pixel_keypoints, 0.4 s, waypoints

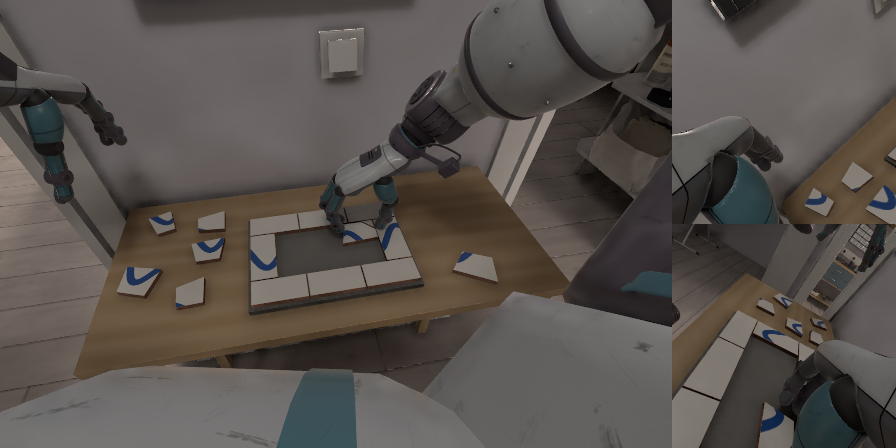R 46 -4 665, 1 70 71, -100 0 2, 57, tips 21 19 153, 30 97 154, 6 97 154. L -373 -96 522, 1 70 71, -4 71 -70, 119, tips 21 14 152, 30 -130 154, 6 -130 154. Camera 525, -1 -70 -71

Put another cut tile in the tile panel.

R548411457563485471521494454t500499500i500500500m500501500 L206287500228448500278368500
